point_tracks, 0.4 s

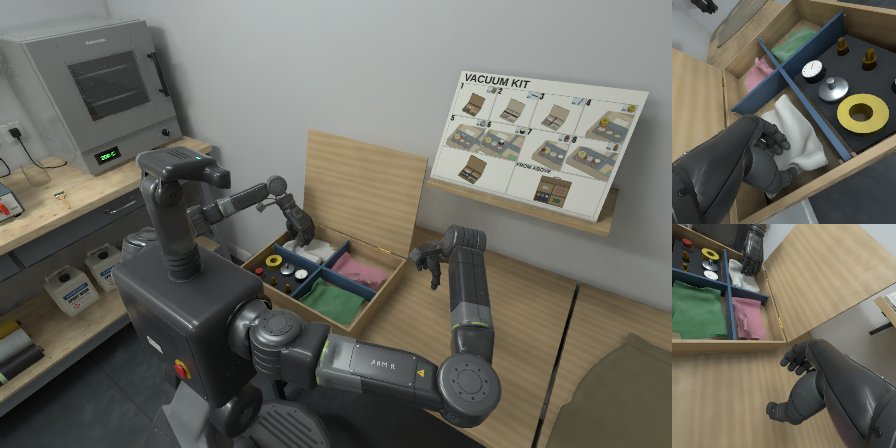R 244 137 981, 6 80 60, -25 -57 78, 58, tips 15 10 125, 21 83 125, 4 83 125, -12 83 122, -28 86 110. L -139 63 1356, -4 75 66, -81 -41 42, 27, tips 15 -26 124, 21 -68 126, 4 -68 125, -12 -69 121, -28 -70 109. Base. Camera 903, -6 -80 -60
0: (431.1, 239.9, 0.909)
1: (433.4, 285.0, 0.950)
2: (420.5, 264.9, 1.012)
3: (0.015, 0.010, 0.125)
4: (0.021, 0.083, 0.125)
5: (0.004, 0.083, 0.125)
6: (-0.012, 0.083, 0.122)
7: (-0.028, 0.086, 0.110)
10: (296.3, 215.2, 1.276)
11: (292.3, 237.3, 1.365)
12: (302.2, 242.9, 1.346)
13: (0.015, -0.026, 0.124)
14: (0.021, -0.068, 0.126)
15: (0.004, -0.068, 0.125)
16: (-0.012, -0.069, 0.121)
17: (-0.028, -0.070, 0.109)
base: (0.000, 0.000, 0.000)

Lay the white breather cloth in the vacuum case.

0: (431.1, 240.0, 0.909)
1: (433.4, 285.0, 0.950)
2: (420.4, 264.9, 1.012)
5: (0.004, 0.084, 0.125)
6: (-0.012, 0.084, 0.122)
7: (-0.028, 0.085, 0.109)
10: (296.1, 212.5, 1.269)
11: (292.1, 235.0, 1.358)
12: (301.9, 240.5, 1.338)
